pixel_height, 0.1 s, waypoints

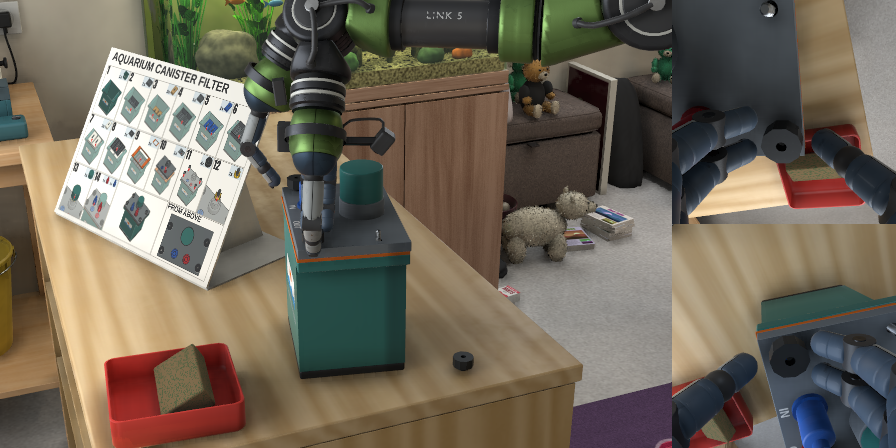R -64 461 1214, 11 99 -5, 99 -11 6, 34, tips 0 -26 145, 12 25 146, -12 25 147. L -31 465 1040, -4 99 12, -6 12 -99, 34, tips 0 27 145, 12 -25 146, -12 -24 146. Base. Camera 672, -1 40 92, 100 2 0

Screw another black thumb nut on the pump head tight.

R293173209500495500501t500499500i500500500m500499499 L312228209500494501501t500500500i500500500m500500500 B500500500
